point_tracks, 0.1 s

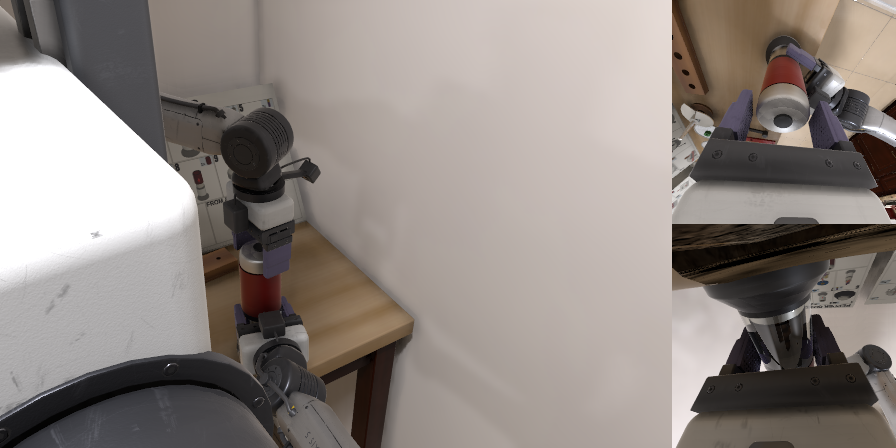R -116 140 898, -32 -46 83, -95 13 -29, 59. L -108 40 830, -5 83 55, 62 46 -64, 71. Base. Camera 692, 5 -83 -55
0: (279.0, 364.4, 0.798)
1: (285.6, 308.7, 0.909)
2: (235.4, 317.7, 0.886)
10: (257.8, 178.0, 0.764)
11: (277.3, 266.9, 0.801)
12: (243.4, 236.0, 0.859)
base: (0.000, 0.000, 0.000)

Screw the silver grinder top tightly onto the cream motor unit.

0: (278.2, 365.9, 0.799)
1: (281.7, 310.8, 0.909)
2: (237.7, 318.8, 0.888)
10: (257.1, 178.2, 0.763)
11: (287.2, 260.1, 0.815)
12: (232.3, 242.6, 0.844)
